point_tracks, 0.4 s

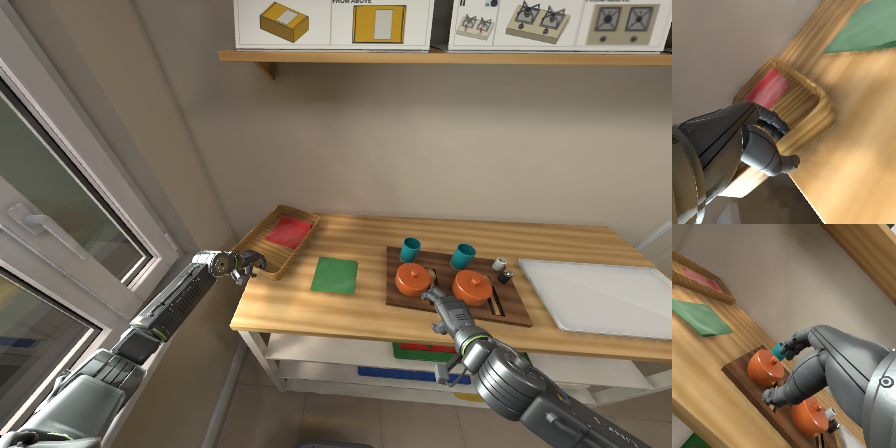R 226 208 532, -5 34 94, -9 -94 34, 52, tips 12 7 105, 20 72 105, 5 72 105, -9 34 55, -18 33 50. L -271 162 781, 4 67 74, -43 68 -60, 26, tips 13 -21 104, 20 -59 105, 5 -59 105, -8 -34 55, -18 -33 50. Base. Head 4 42. Camera 1529, 0 -74 -67
0: (458.5, 311.9, 0.419)
1: (433.8, 327.2, 0.519)
2: (426.5, 294.6, 0.544)
3: (0.012, 0.007, 0.105)
4: (0.020, 0.072, 0.105)
5: (0.005, 0.072, 0.105)
6: (-0.009, 0.034, 0.055)
7: (-0.018, 0.033, 0.050)
10: (245.6, 249.2, 0.692)
11: (253.0, 274.8, 0.767)
12: (261.3, 264.3, 0.794)
13: (0.013, -0.021, 0.104)
14: (0.020, -0.059, 0.105)
15: (0.005, -0.059, 0.105)
16: (-0.008, -0.034, 0.055)
17: (-0.018, -0.033, 0.050)
base: (0.000, 0.000, 0.000)
head: (0.070, 0.732)

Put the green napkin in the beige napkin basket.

0: (458.6, 311.9, 0.419)
1: (433.8, 327.2, 0.519)
2: (426.6, 294.6, 0.544)
3: (0.013, 0.007, 0.105)
7: (-0.017, 0.033, 0.049)
10: (245.7, 249.3, 0.693)
11: (255.0, 272.4, 0.773)
12: (259.5, 266.7, 0.788)
13: (0.014, -0.036, 0.100)
14: (0.019, -0.048, 0.103)
15: (0.005, -0.050, 0.103)
16: (-0.008, -0.034, 0.053)
17: (-0.017, -0.033, 0.049)
